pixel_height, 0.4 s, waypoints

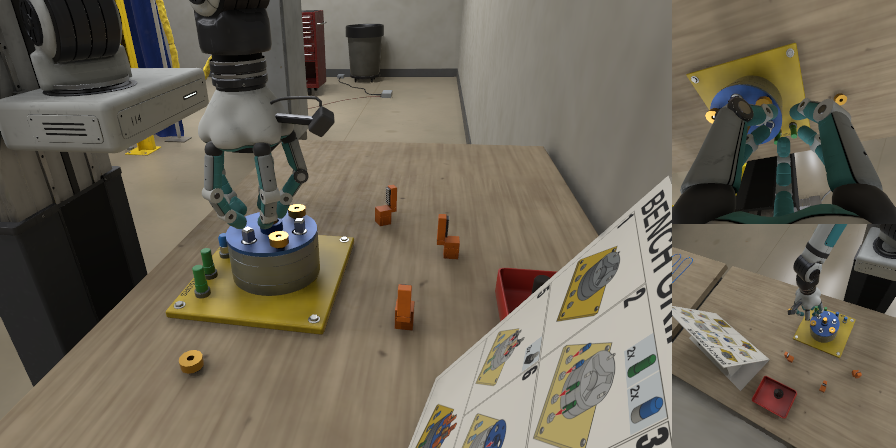R -106 241 512, 0 100 0, -98 0 -18, 36, tips 0 -26 147, 24 -8 146, 16 21 147, -16 21 146, -25 -9 147. Base. Camera 392, -2 46 89, 100 4 0

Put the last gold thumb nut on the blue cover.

R230223150500417500499t500500500i500500500m500500500r499500500l500500500
